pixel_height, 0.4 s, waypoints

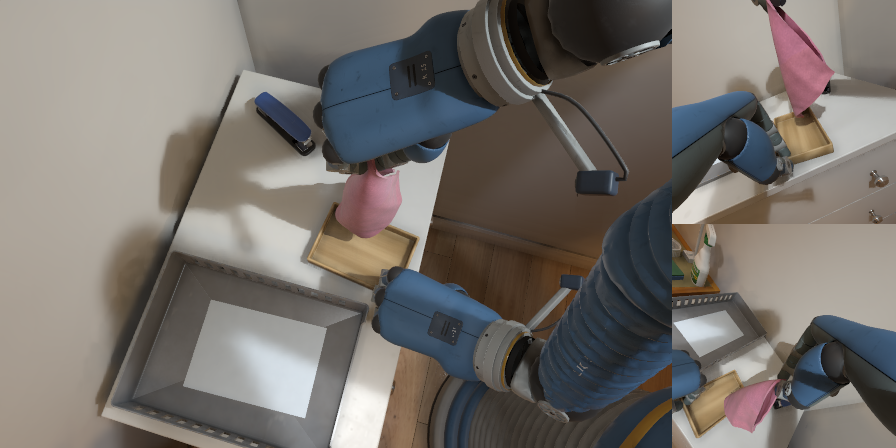R 43 524 257, -2 98 19, -100 0 -9, 0, tips 27 63 197, 31 89 199, 11 72 102, -18 69 91. L 111 787 141, -12 95 30, 93 21 -30, 0, tips 27 -62 198, 30 -88 200, 11 -72 102, -19 -69 90. Camera 817, 0 95 31, 100 0 0

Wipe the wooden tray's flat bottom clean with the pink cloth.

R381137299499538499500t501509497i501492497m500500500r500500500 L399288031500500500500t501494498i501510497m500500500r500500500
